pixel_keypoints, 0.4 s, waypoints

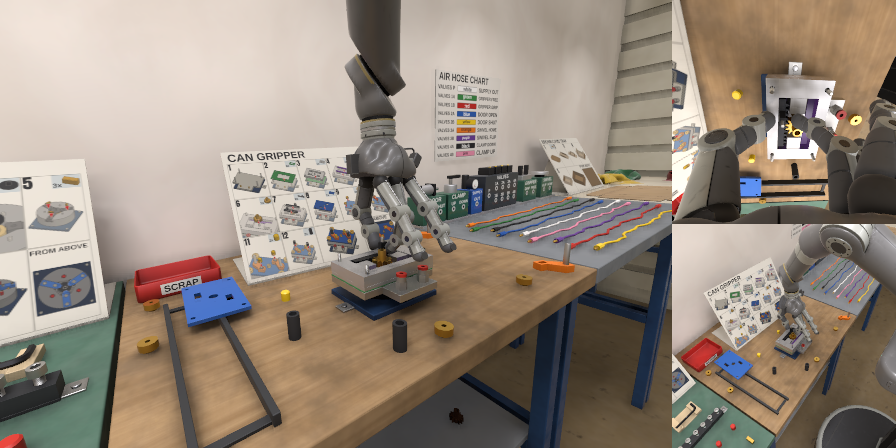R 84 28 542, 7 98 16, 54 10 -84, 21, tips 0 -24 175, 30 114 166, 0 20 178, -30 112 167. Base. Camera 241, -6 -97 -22

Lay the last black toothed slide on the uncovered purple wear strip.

R541372475536476481553478471t500501500i500510492m500500500r500512490
